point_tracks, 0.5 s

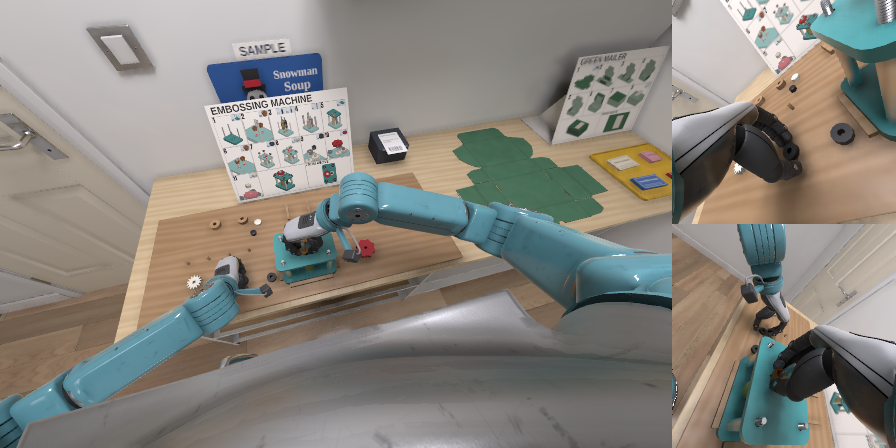R -75 62 540, -4 53 84, -99 -12 3, 13, tips 15 33 124, 24 61 125, 7 62 125. L -256 153 611, -2 49 87, 47 78 -43, 33, tips 15 -23 124, 23 -71 126, 6 -71 125. Base. Camera 623, 0 -53 -85
0: (298.8, 221.7, 0.439)
1: (310.5, 249.4, 0.540)
2: (296.9, 247.7, 0.541)
3: (0.015, 0.033, 0.124)
4: (0.024, 0.061, 0.125)
5: (0.007, 0.062, 0.125)
10: (223.2, 264.3, 0.506)
11: (244.1, 287.7, 0.599)
12: (238.5, 270.5, 0.622)
13: (0.015, -0.023, 0.124)
14: (0.023, -0.071, 0.126)
15: (0.006, -0.071, 0.125)
base: (0.000, 0.000, 0.000)

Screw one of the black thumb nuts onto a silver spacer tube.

0: (299.3, 221.4, 0.441)
1: (308.2, 248.6, 0.542)
2: (300.0, 247.6, 0.543)
3: (0.015, 0.045, 0.120)
4: (0.023, 0.054, 0.123)
5: (0.006, 0.055, 0.122)
10: (223.2, 264.4, 0.506)
11: (244.0, 287.7, 0.599)
12: (238.5, 270.6, 0.622)
13: (0.015, -0.023, 0.125)
